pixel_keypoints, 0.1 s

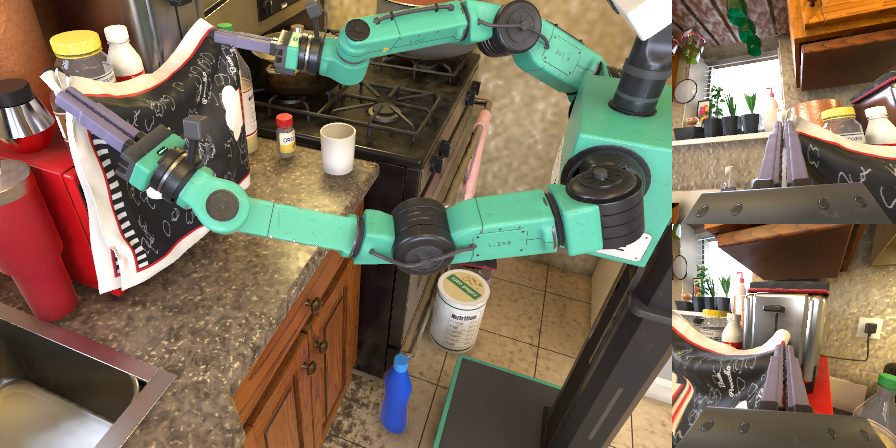R -200 -329 857, -98 -17 -8, 4 -62 78, 2. L -329 -154 608, -80 -58 -12, 32 -59 75, 4. Camera 622, 0 -78 -62

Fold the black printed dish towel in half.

R451236499383221504386217499 L315399502242307505225321499
